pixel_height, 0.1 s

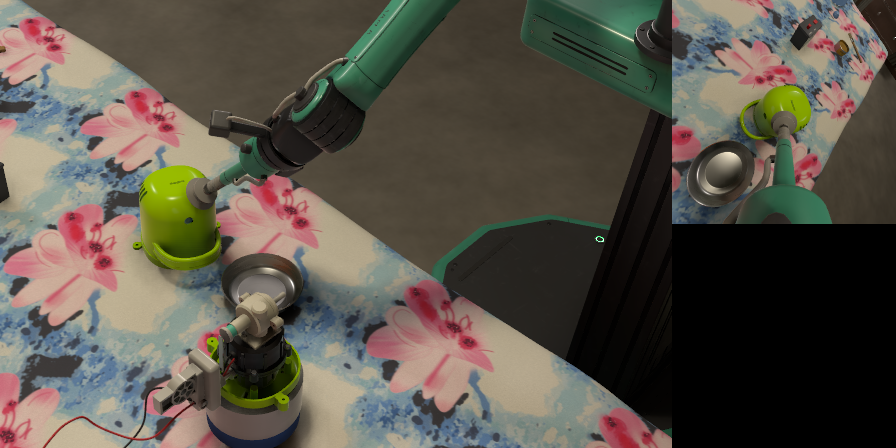R -128 869 981, -58 75 33, -11 -47 88, 0. Camera 976, 4 68 73, 100 -6 0

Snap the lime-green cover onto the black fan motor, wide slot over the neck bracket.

R199193105500500501500
